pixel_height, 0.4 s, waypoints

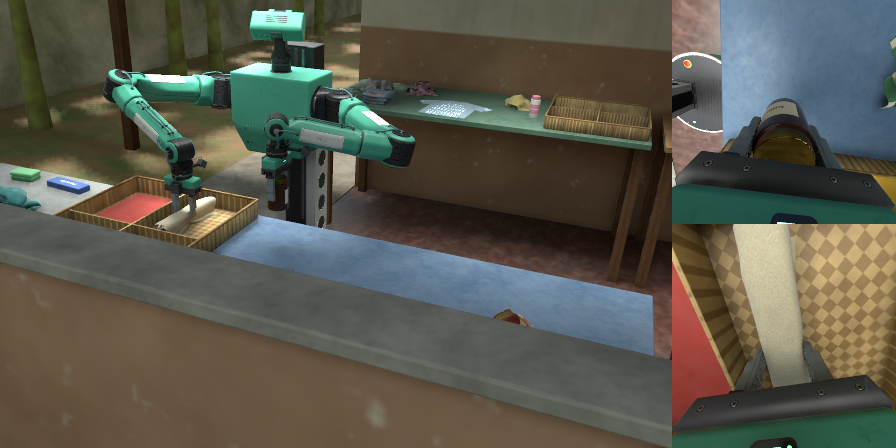R -471 849 1940, 0 100 0, 92 0 -40, 51. L -160 735 1839, 0 100 0, -40 0 -92, 64. Base. Camera 903, 1 41 91, 100 -2 0

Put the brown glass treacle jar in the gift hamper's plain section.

R190214045500500500498 L277192169500500500492 B500500500
